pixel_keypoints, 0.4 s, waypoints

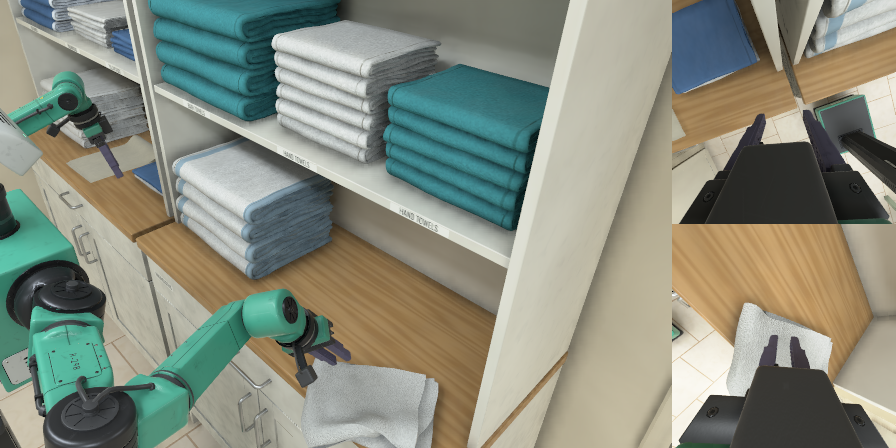R 4 244 958, 44 48 76, 89 -36 -29, 18. L -574 -146 1364, 22 75 63, 48 48 -74, 55. Camera 810, 0 -84 -55

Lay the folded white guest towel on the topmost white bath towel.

R455668519491689515510673506 L257356500
